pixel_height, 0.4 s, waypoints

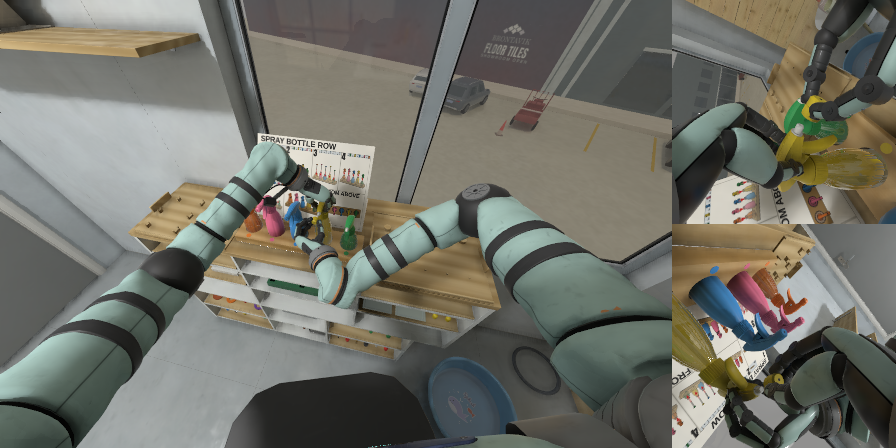R -54 430 402, 19 1 98, -98 8 19, 8, tips 13 29 104, 20 49 105, 5 50 105. L -38 438 469, 6 94 33, -99 0 17, 9, tips 12 -27 104, 17 -48 105, 1 -49 105. Base. Head -6 45. Camera 633, 0 73 68, 100 0 0

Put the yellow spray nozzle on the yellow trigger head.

R317219203498493501492t500512495i498495498m500495498 L321207195500500500491t505464480i499525486m503513493 B500500500 E499500
